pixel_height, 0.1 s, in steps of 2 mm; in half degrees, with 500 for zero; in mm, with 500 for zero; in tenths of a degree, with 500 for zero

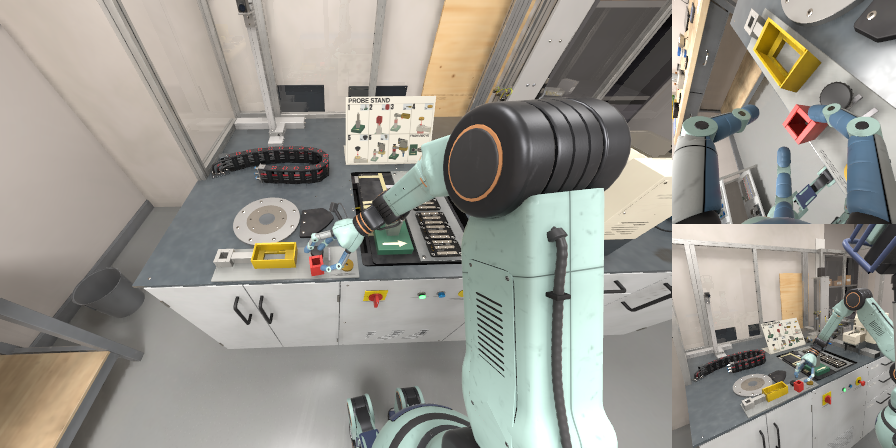R -51 544 373, -75 64 -14, 63 77 11, 64, tips 0 -40 146, 34 20 146, -34 20 146. Base. Camera 1497, 0 74 67, 100 0 0

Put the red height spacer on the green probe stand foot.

R315257468500500500501t500500500i500500500m500500500
